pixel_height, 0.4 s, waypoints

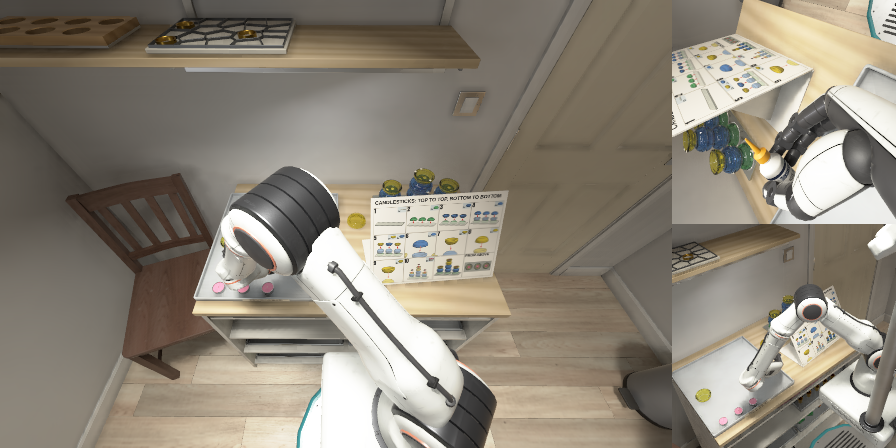R -29 674 515, 44 5 90, 63 69 -35, 28, tips 21 38 177, 34 86 179, 9 89 178, -14 59 84, -31 58 76. Base. Head 0 50. Camera 828, 0 77 64, 100 0 0

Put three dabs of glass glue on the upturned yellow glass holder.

R318257125466473465485t501507499i499494498m500498499r500500500l500500500 B500500500
